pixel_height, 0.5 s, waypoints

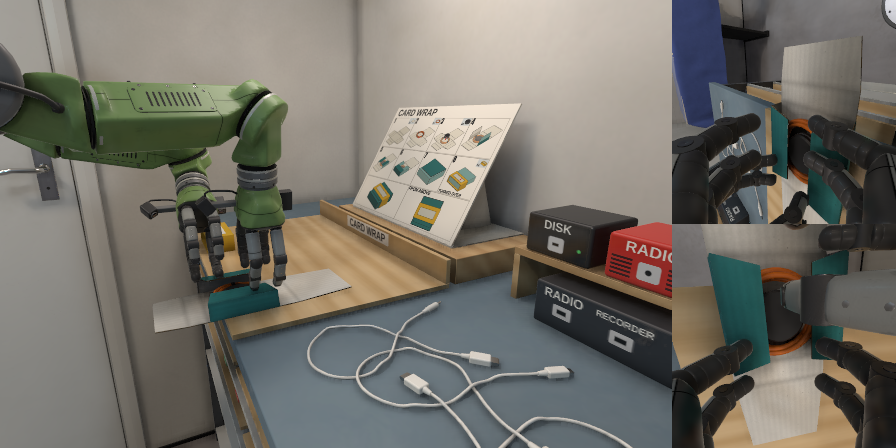R -132 248 631, -7 98 16, -39 -18 90, 54, tips 18 -34 147, 18 36 147, -18 36 147, -18 -36 146. L -216 233 622, 31 63 -71, -25 78 58, 40, tips 19 28 146, 18 -28 146, -18 -29 146, -18 27 147. Base. Camera 308, -1 27 96, 100 3 0

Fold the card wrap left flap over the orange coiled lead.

R260271054481500492502t500498499i500500500m500500500r500500500 L206264074500500500499i500500500m500500500r500502500 B500500500
